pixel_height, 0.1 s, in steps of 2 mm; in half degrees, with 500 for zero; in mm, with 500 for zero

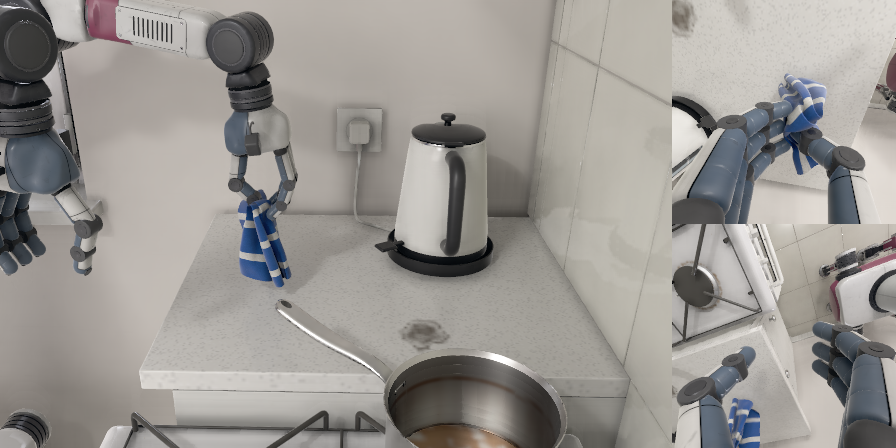R -320 332 641, 1 100 0, -96 1 29, 60, tips 0 -40 145, 23 38 147, 0 38 147, -23 38 147. L -94 363 868, 14 99 0, -99 14 3, 2, tips 0 14 145, 23 -2 145, 0 -6 148, -23 2 146. Camera 1416, 0 41 91, 100 0 0

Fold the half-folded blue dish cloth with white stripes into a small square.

R051255542500500500501t500501500i500500500m500500500r500499500 L271203526500500500498t500494497i500500500m500506497r500501500
